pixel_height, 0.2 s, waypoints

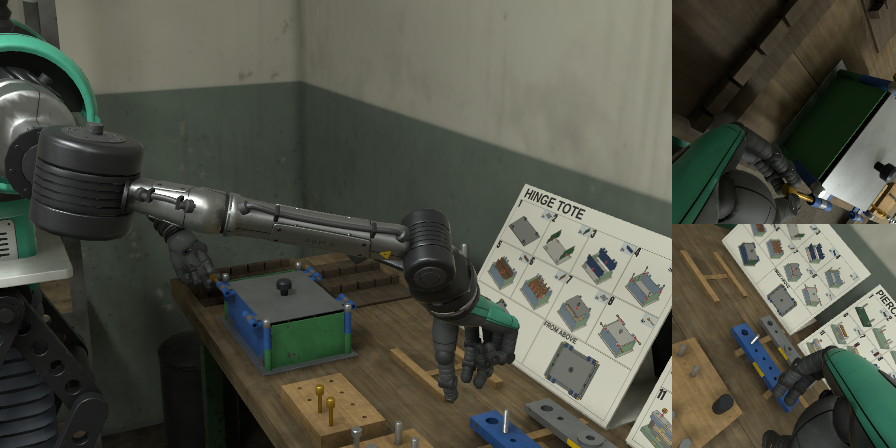R 144 461 837, 0 100 0, 65 0 76, 32, tips 15 23 125, 24 70 125, 7 70 125, -10 40 66, -21 38 59. L -246 583 1492, 41 2 -91, -30 -94 -16, 3, tips 15 -36 124, 24 -54 125, 6 -55 126, -10 -43 56, -22 -42 51. Base. Camera 664, 0 31 95, 100 0 0

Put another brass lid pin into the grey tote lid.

R462381204500500500499t500500500i500500500m500500500r500500500l500500499 L212276081500500500497t500491497i499504499m500506497r500500500l501500500 B500500500
